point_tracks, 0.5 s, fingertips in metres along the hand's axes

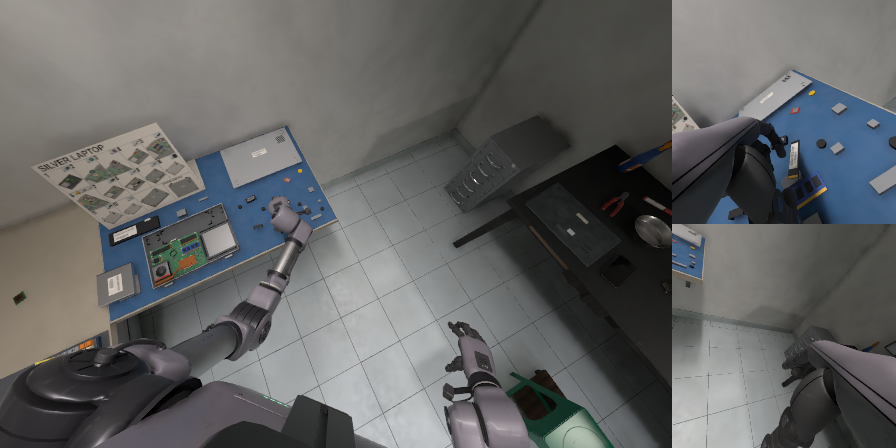R 335 355 648, 0 36 93, 32 -88 34, 96, tips 15 -12 123, 26 105 124, 5 106 125, -16 106 122, -40 102 103. L -199 -44 926, -1 34 94, 46 84 -30, 24, tips 15 -19 108, 23 -73 110, 5 -44 74, -11 -40 66, -27 -38 59. Base. Head 19 69. Camera 1709, 0 -36 -93
0: (474.9, 352.9, 0.536)
1: (447.9, 367.7, 0.628)
2: (453.6, 324.7, 0.668)
3 thumb: (0.015, -0.012, 0.123)
4 index: (0.026, 0.105, 0.124)
5 middle: (0.005, 0.106, 0.125)
6 ring: (-0.016, 0.106, 0.122)
7 little: (-0.040, 0.102, 0.103)
10: (280.5, 199.7, 0.813)
11: (289.0, 216.9, 0.919)
12: (284.7, 208.0, 0.932)
13 thumb: (0.015, -0.019, 0.108)
14 index: (0.023, -0.073, 0.110)
15 middle: (0.005, -0.044, 0.074)
16 ring: (-0.011, -0.040, 0.066)
17 little: (-0.027, -0.038, 0.059)
base: (0.000, 0.000, 0.000)
head: (0.328, 1.200)

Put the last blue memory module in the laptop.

0: (474.7, 353.0, 0.536)
1: (447.7, 367.7, 0.628)
2: (453.4, 324.8, 0.668)
10: (285.2, 200.9, 0.830)
11: (293.1, 217.7, 0.937)
12: (288.9, 209.0, 0.950)
16 ring: (-0.011, -0.040, 0.065)
